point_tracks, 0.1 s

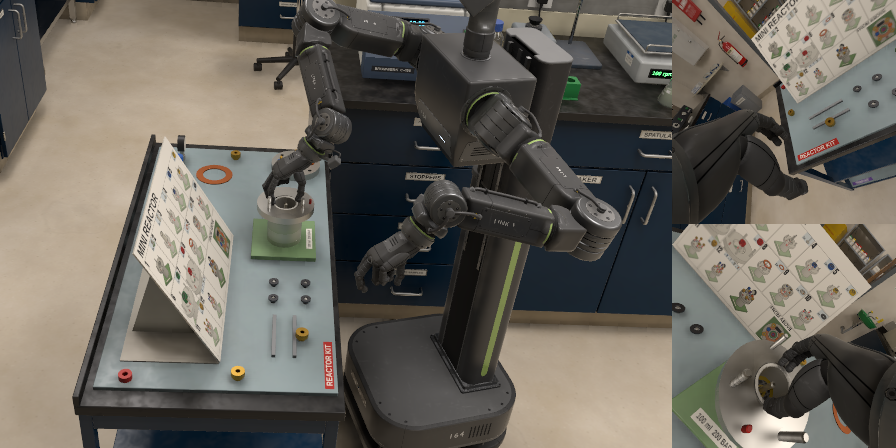R -115 -60 1831, -8 81 58, -97 6 -22, 44, tips 13 12 105, 20 69 105, 5 69 105, -8 34 51, -18 33 46. L 83 110 1498, -8 82 57, 96 -10 28, 55, tips 13 -5 105, 20 -72 105, 5 -73 105, -8 -34 55, -18 -33 50. Base. Camera 1146, 8 -82 -57
0: (287.4, 151.7, 1.762)
1: (298.7, 196.3, 1.838)
2: (271.0, 197.8, 1.824)
3: (0.013, 0.012, 0.105)
4: (0.020, 0.069, 0.105)
5: (0.005, 0.069, 0.105)
6: (-0.008, 0.034, 0.051)
7: (-0.018, 0.033, 0.046)
10: (386.9, 229.6, 1.429)
11: (398.0, 279.1, 1.508)
12: (360.6, 284.0, 1.488)
13: (0.013, -0.005, 0.105)
14: (0.020, -0.072, 0.105)
15: (0.005, -0.073, 0.105)
16: (-0.008, -0.034, 0.055)
17: (-0.018, -0.033, 0.050)
base: (0.000, 0.000, 0.000)

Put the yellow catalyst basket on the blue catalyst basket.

0: (287.2, 150.9, 1.761)
1: (299.2, 195.5, 1.837)
2: (269.8, 197.0, 1.822)
3: (0.013, 0.009, 0.105)
4: (0.020, 0.070, 0.105)
5: (0.005, 0.070, 0.105)
6: (-0.008, 0.034, 0.050)
7: (-0.018, 0.033, 0.045)
10: (386.8, 229.6, 1.429)
11: (398.0, 279.1, 1.508)
12: (360.4, 284.0, 1.488)
16: (-0.009, -0.034, 0.055)
